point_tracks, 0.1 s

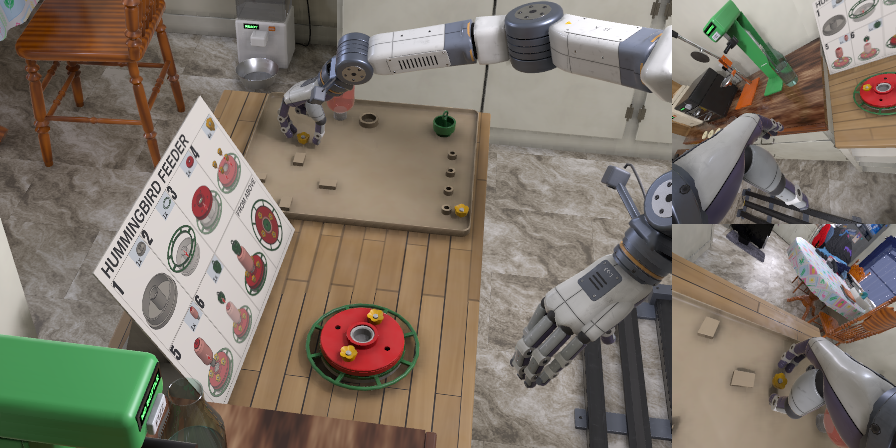R -64 -176 1822, 0 75 67, -87 -33 37, 41, tips 15 19 124, 23 75 125, 7 75 125, -10 41 66, -22 39 60. L 267 146 1087, 0 75 66, 94 -23 26, 96, tips 15 12 123, 21 -106 124, 4 -106 125, -13 -107 122, -28 -104 102. Base. Camera 1099, 0 -75 -66
0: (301.1, 81.2, 1.742)
1: (315.9, 137.7, 1.811)
2: (289.3, 128.5, 1.833)
3: (0.015, 0.019, 0.124)
4: (0.023, 0.075, 0.125)
5: (0.007, 0.075, 0.125)
6: (-0.010, 0.041, 0.066)
7: (-0.022, 0.039, 0.060)
10: (581.8, 274.6, 1.008)
11: (606.5, 335.1, 1.102)
12: (519.8, 361.3, 1.072)
13: (0.015, 0.012, 0.123)
14: (0.021, -0.106, 0.124)
15: (0.004, -0.106, 0.125)
16: (-0.013, -0.107, 0.122)
17: (-0.028, -0.104, 0.102)
base: (0.000, 0.000, 0.000)

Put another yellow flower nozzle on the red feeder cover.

0: (301.1, 81.3, 1.742)
1: (315.4, 137.7, 1.811)
2: (289.7, 128.8, 1.833)
3: (0.015, 0.022, 0.124)
4: (0.023, 0.073, 0.125)
5: (0.007, 0.073, 0.125)
7: (-0.021, 0.039, 0.060)
10: (581.7, 274.3, 1.008)
11: (606.5, 334.8, 1.102)
12: (519.8, 361.0, 1.072)
